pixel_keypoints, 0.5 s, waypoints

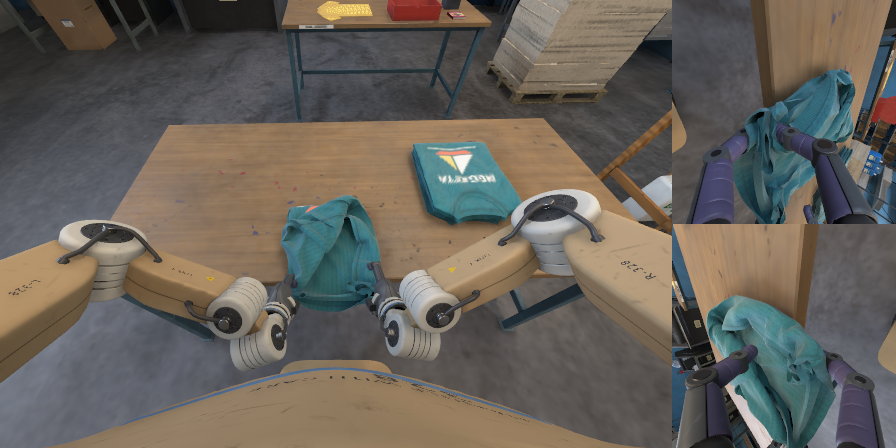R 88 146 637, -15 -16 98, 2 99 16, 60, tips 0 -39 146, 0 38 147. L -106 152 633, 7 -17 98, -3 -99 -17, 3, tips 0 -6 143, 0 -25 145. Base. Head 0 54. Camera 647, 0 -59 -81

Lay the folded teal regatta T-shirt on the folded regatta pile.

R583610489559555492559604491t500500500i500500500 L444623500457584501458592499t500484489i500530487 E500500
